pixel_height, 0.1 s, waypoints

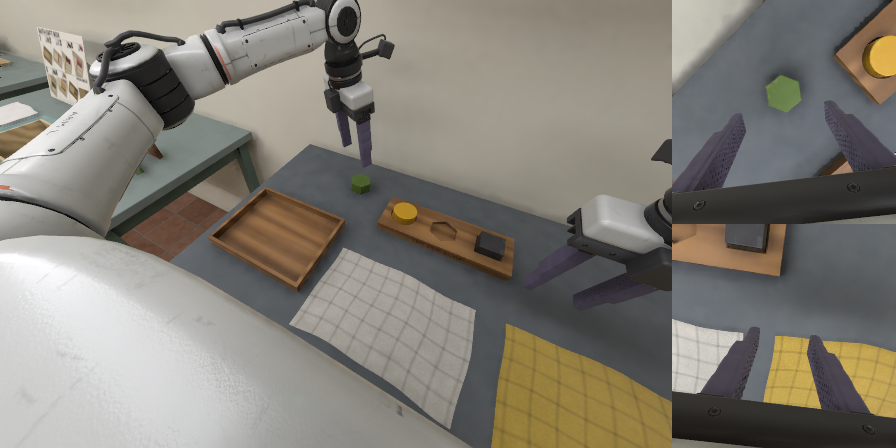R 342 333 147, 5 100 7, 87 0 -49, 55. L 51 318 511, 19 98 9, 43 0 -90, 90. Base. Camera 450, 0 76 65, 100 0 0

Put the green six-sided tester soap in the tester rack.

R556289117501500500500 L357164089500501500488 B500500500
